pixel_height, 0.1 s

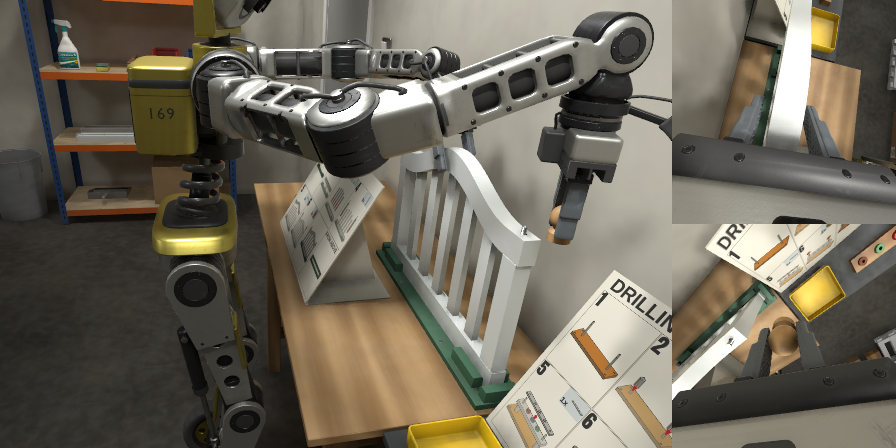R 292 230 542, 0 100 0, -24 0 -97, 29. L 240 262 865, 14 78 -61, -97 0 -23, 47. Base. Camera 588, 2 41 91, 100 -5 0

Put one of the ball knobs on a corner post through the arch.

R561222357500500500472 L456164326500500500503 B500500500
